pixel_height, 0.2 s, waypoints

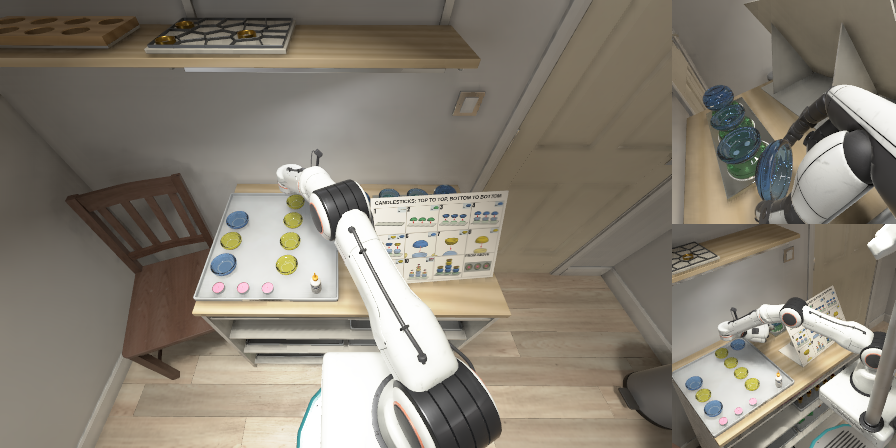R 97 739 729, 54 66 53, 71 -3 -70, 55, tips 21 13 177, 21 115 178, 10 63 89, -14 61 80, -31 60 73. Base. Head 0 50. Camera 828, 0 77 64, 100 0 0

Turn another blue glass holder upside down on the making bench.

R362203080506510497485t501514500i501488499m500500500r500500500l501500500 B500500500
